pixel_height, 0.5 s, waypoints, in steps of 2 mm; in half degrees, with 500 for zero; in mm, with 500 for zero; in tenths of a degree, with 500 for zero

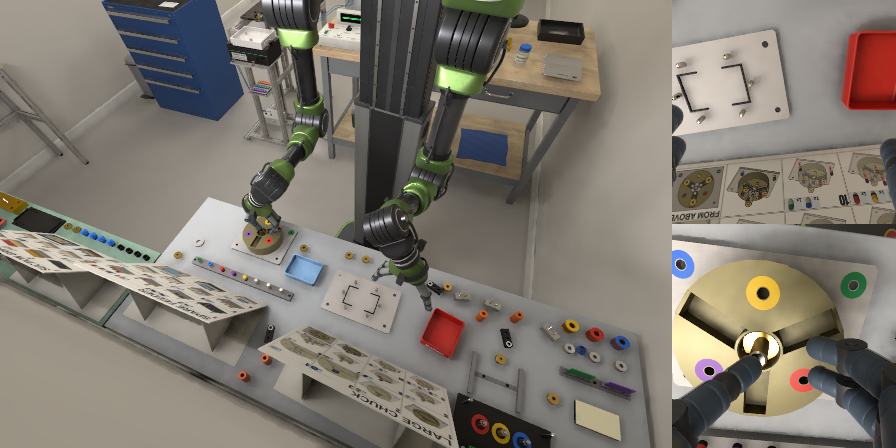R -276 874 614, 0 100 0, 98 0 -18, 30, tips 0 -24 146, 12 23 146, -12 23 147. L 134 764 334, 0 100 0, 79 0 -61, 126, tips 0 75 145, 12 -74 147, -12 -74 147. Base. Camera 1808, -4 81 58, 100 4 0

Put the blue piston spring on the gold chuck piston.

R251223477500500499544t500475500i500525500m500525500 L441293517500490500500t500499500i500499500m500500500 B500500500
